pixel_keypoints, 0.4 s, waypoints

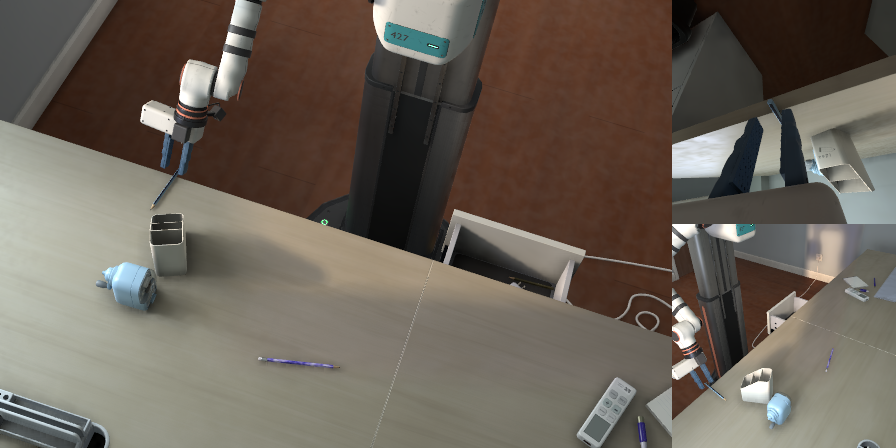R -330 -120 2034, -25 83 50, 91 37 -16, 30. Camera 1689, 7 -54 -84

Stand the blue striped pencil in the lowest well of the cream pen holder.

R354345505337414504352425505
